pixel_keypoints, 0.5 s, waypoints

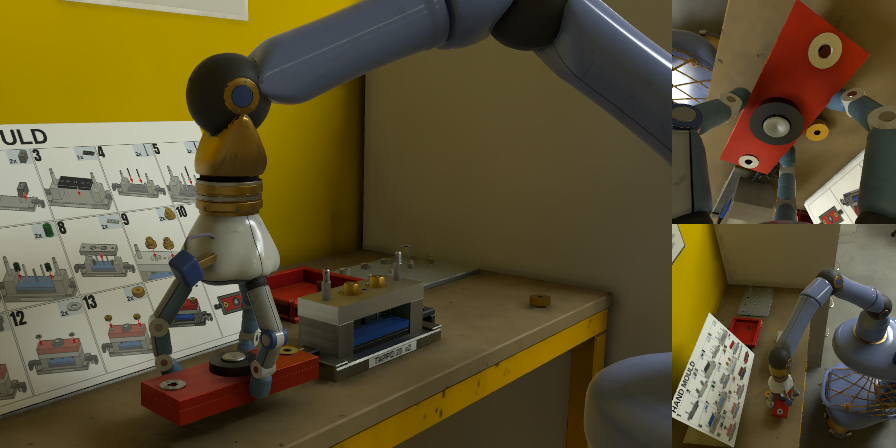R -99 135 705, -2 99 17, -71 -13 69, 75, tips 0 -42 147, 39 27 146, -38 27 146. Base. Camera 295, 1 -99 -16

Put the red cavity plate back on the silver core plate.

R431373547459567555405547536t500537486i487472494m514472494 B500500500
